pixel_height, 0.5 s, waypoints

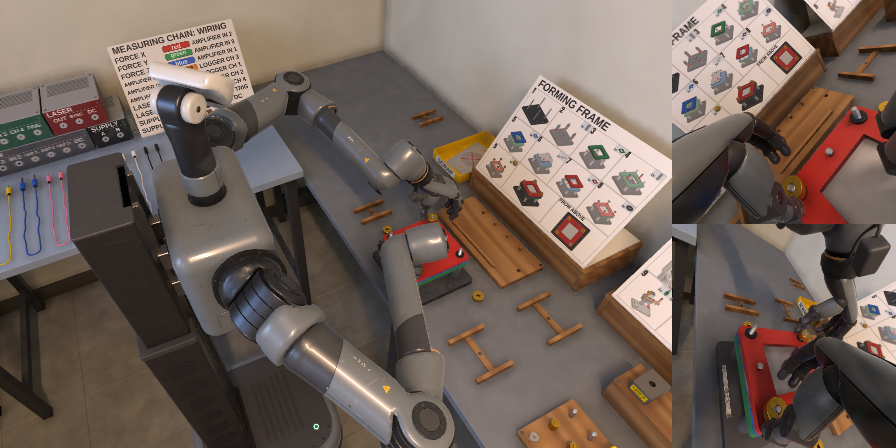R 174 896 689, 0 100 -1, 31 1 95, 51, tips 17 10 124, 26 78 124, 6 78 124, -15 78 121. L 244 892 840, 1 100 1, -99 1 -16, 52, tips 14 -9 123, 26 -77 125, 6 -78 125, -15 -79 121. Base. Camera 1014, -2 74 67, 100 3 0

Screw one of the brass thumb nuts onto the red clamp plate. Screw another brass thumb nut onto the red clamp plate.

R416253117500500500485t503515499i500500500m500500500r500500500 L445209122500500500484t503485499i500501500m500499500r500500500 B500500501
